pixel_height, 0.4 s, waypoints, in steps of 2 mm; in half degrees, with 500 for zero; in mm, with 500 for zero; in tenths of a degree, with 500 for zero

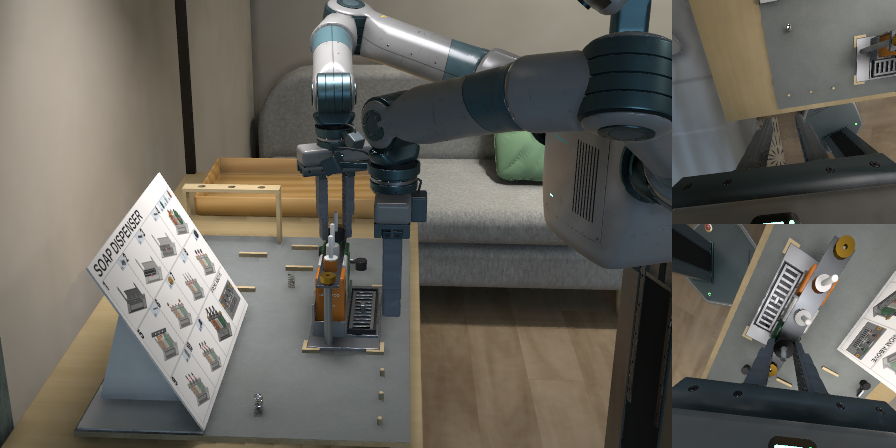R -6 662 1651, 0 100 0, -96 0 -29, 33. L 74 593 1221, 0 100 0, 8 0 100, 40. Base. Camera 1661, 0 37 93, 100 1 0

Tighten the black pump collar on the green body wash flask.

R335230500500501501514 L391298534 B500500500
